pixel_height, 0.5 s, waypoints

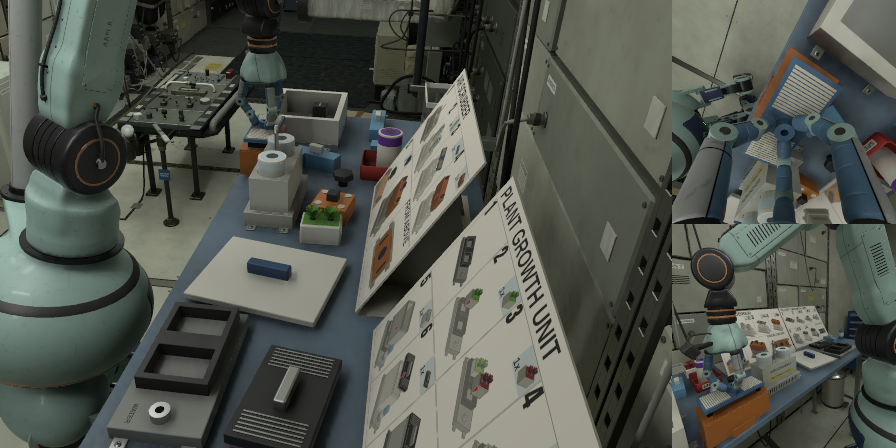R -138 468 1224, 0 100 0, 99 0 -11, 23, tips 0 -20 147, 17 10 147, -17 10 147. Base. Camera 573, 2 51 86, 100 -3 0

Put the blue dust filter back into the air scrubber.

R264116111500500500479t500514493i482490490m518490490 B500500500
